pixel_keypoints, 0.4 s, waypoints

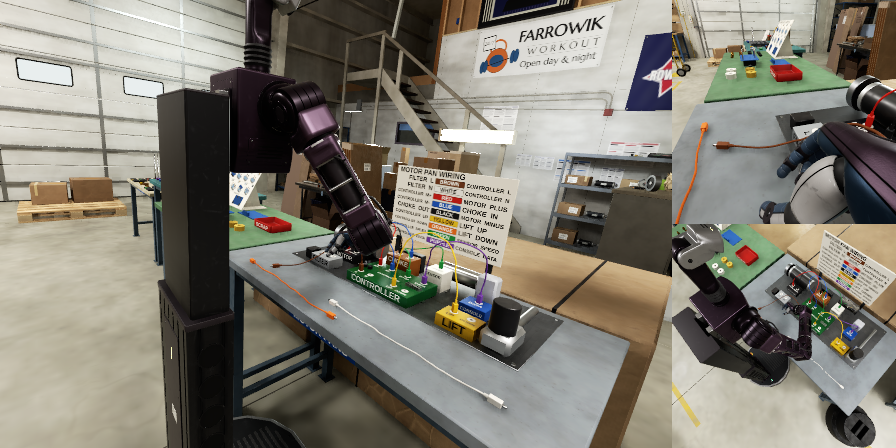R -26 95 1093, -70 71 9, -13 -25 96, 15, tips 13 20 104, 13 59 105, 5 36 63, -9 34 56, -18 33 50. Base. Camera 463, 8 -97 -24

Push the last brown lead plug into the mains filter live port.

R509500536488541524486537513t501500500i500500500m500500500r500500500l500500500 B500500500
